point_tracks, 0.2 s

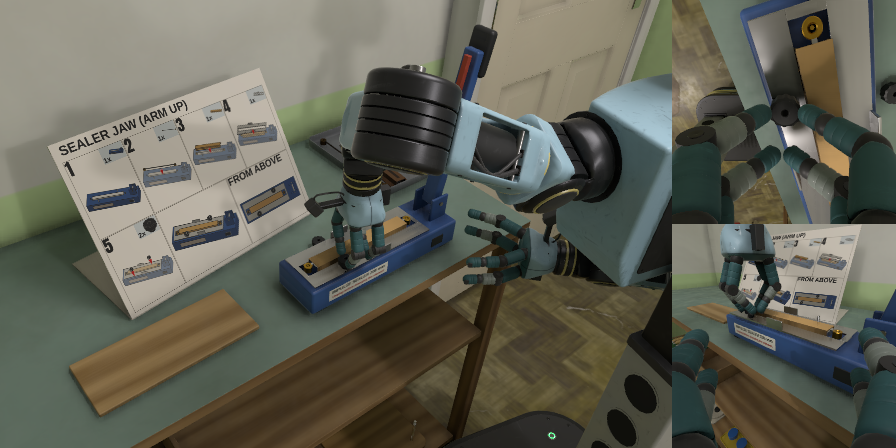R 234 37 1047, -98 -13 13, 18 -60 77, 112, tips 19 -66 131, 19 66 131, -19 66 131, -19 -66 131. L 34 47 1026, -4 79 61, -38 -58 72, 19, tips 19 18 131, 19 -17 131, -19 -10 128, -19 7 128. Base. Camera 757, 4 -79 -62
0: (544.8, 254.5, 1.032)
1: (471.9, 270.4, 0.996)
2: (472.8, 221.4, 1.098)
3: (0.019, -0.066, 0.131)
4: (0.019, 0.066, 0.131)
5: (-0.019, 0.066, 0.131)
6: (-0.019, -0.066, 0.131)
10: (360.1, 192.4, 0.953)
11: (350.6, 244.2, 1.040)
12: (360.1, 258.7, 1.012)
13: (0.019, 0.018, 0.131)
14: (0.019, -0.017, 0.131)
15: (-0.019, -0.010, 0.128)
16: (-0.019, 0.007, 0.128)
base: (0.000, 0.000, 0.000)

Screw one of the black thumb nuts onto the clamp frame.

0: (544.7, 254.4, 1.032)
1: (471.7, 270.4, 0.997)
2: (472.7, 221.2, 1.099)
10: (361.5, 195.2, 0.948)
11: (356.3, 249.4, 1.031)
12: (356.9, 259.1, 1.012)
13: (0.019, 0.013, 0.129)
14: (0.019, -0.007, 0.128)
